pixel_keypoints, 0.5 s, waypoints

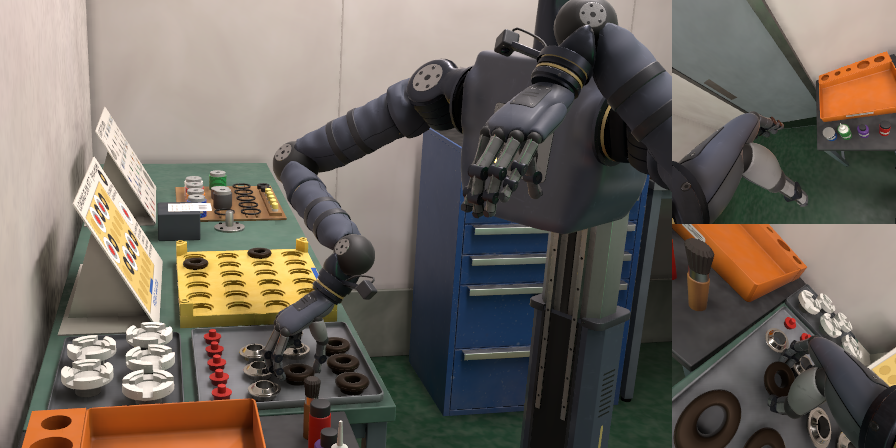R -66 253 1529, -3 96 28, -93 8 -36, 52, tips 15 14 124, 24 80 125, 6 81 125, -9 40 61, -21 40 56. L 199 -33 1033, -3 96 28, 76 -16 63, 96, tips 15 12 123, 21 -106 124, 4 -106 125, -13 -107 122, -28 -104 102. Base. Camera 1524, 3 -96 -28

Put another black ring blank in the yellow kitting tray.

R458566531472658528441662533t501514498i499492499m500492499r499501496l500500497 L676306500 B500500500
